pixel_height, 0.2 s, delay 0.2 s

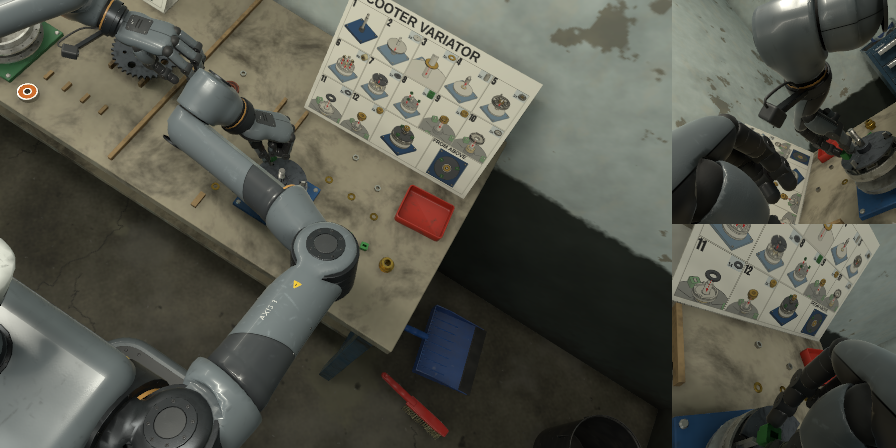R 44 986 554, 12 97 -19, 96 -6 27, 2, tips 16 32 123, 24 58 124, 6 45 64, -14 42 57. L -136 920 668, 52 84 -13, -82 54 21, 31, tips 17 -23 123, 26 -70 124, 6 -71 125, -15 -71 121. Base. Camera 1106, 16 91 38, 99 -17 0

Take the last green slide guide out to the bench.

R274148141500497500498t503509498i499493498m500500500r500501500 L182076186500500500499t500500500i500501500m500500500r500500500 B500500500
